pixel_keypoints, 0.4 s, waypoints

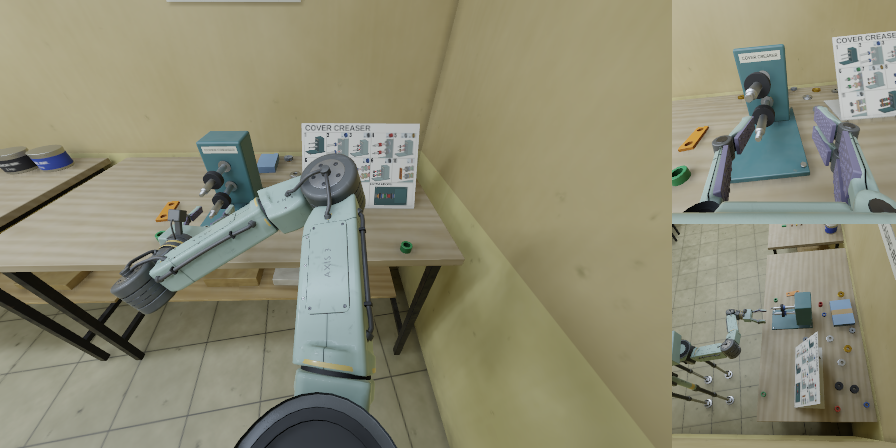R -320 -28 590, 2 -56 83, 100 9 4, 74. Base. Head -12 40. Camera 505, 0 -76 -64

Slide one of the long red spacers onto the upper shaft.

R380478417390450455423466455 B500500500
